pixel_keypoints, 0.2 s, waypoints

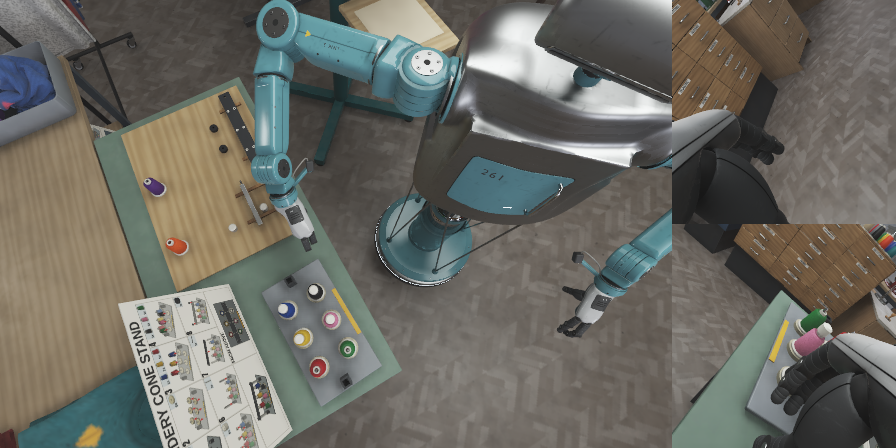R -79 24 850, 4 31 95, 39 87 -30, 31, tips 15 24 124, 21 70 125, 4 70 125. L 646 242 893, 3 31 95, 28 -92 29, 96, tips 15 12 123, 21 -106 124, 4 -106 125. Base. Camera 928, -3 -31 -95

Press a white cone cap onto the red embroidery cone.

R431457548438469543445496541t500500500i500500500m500499500 L758622500 B500500500
